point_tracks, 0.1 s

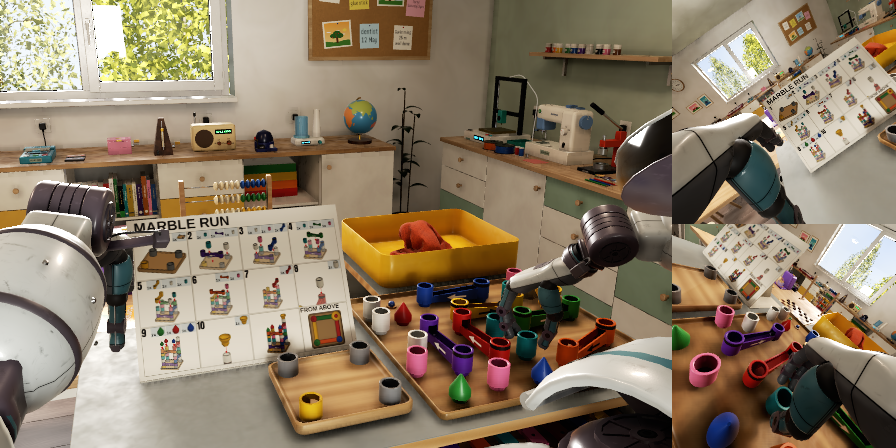R 371 212 1183, -1 96 29, -70 -21 68, 44, tips 21 26 153, 34 90 155, 9 90 154. L -329 130 932, -5 88 48, 24 48 -85, 119, tips 22 14 152, 30 -130 154, 6 -130 154. Camera 604, 1 -96 -29
0: (533.6, 274.5, 1.148)
1: (542.5, 338.1, 1.161)
2: (512.2, 326.9, 1.205)
3: (0.021, 0.026, 0.153)
4: (0.034, 0.090, 0.155)
5: (0.009, 0.090, 0.154)
10: (108.8, 240.4, 0.874)
11: (115.5, 337.4, 0.873)
12: (121.3, 282.9, 0.991)
13: (0.022, 0.014, 0.152)
14: (0.030, -0.130, 0.154)
15: (0.006, -0.130, 0.154)

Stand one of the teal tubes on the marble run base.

0: (533.1, 279.6, 1.151)
1: (541.9, 342.9, 1.165)
2: (511.8, 331.6, 1.208)
3: (0.021, 0.026, 0.154)
10: (108.7, 240.5, 0.874)
11: (115.4, 337.5, 0.873)
12: (121.2, 282.9, 0.990)
